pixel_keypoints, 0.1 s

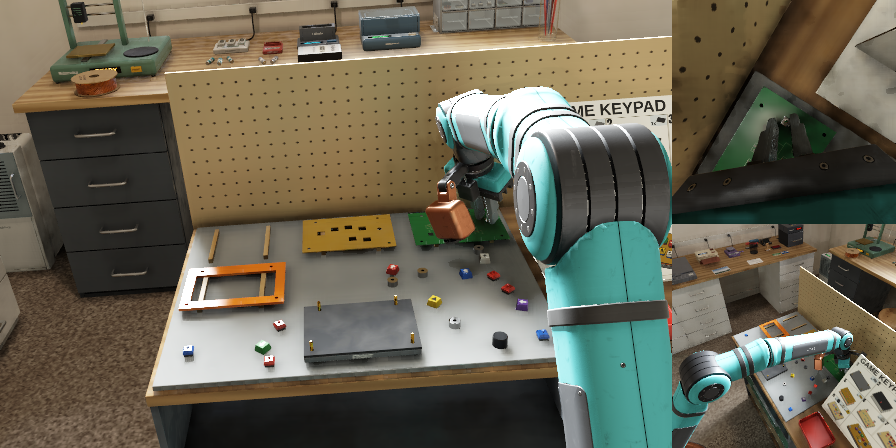R 281 -19 1304, 29 69 67, 73 29 -62, 18. Base. Camera 1412, -6 -87 -49

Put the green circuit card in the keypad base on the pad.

R638413499644481495653486504 B500500500
